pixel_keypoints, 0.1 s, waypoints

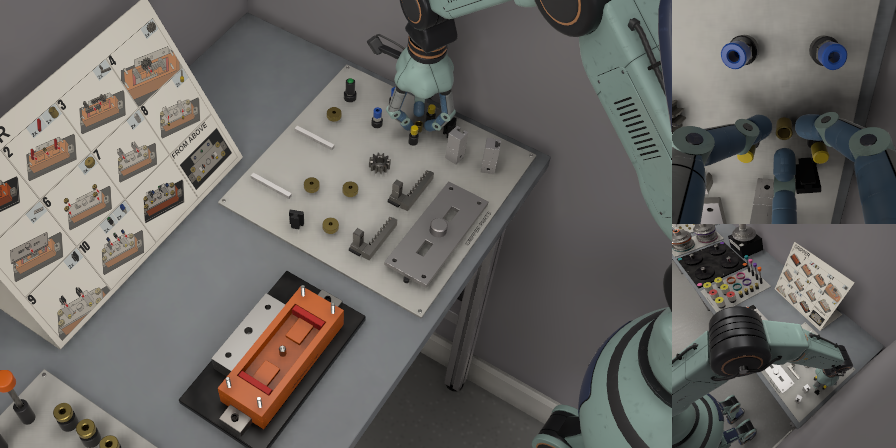R 136 -172 1508, -1 58 81, 89 -36 27, 22, tips 0 -19 147, 16 9 147, -16 10 147. Base. Camera 1153, 0 -58 -81

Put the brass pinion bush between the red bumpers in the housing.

R588269504570353504593340504t500499500i500500500m500500500 B500500500
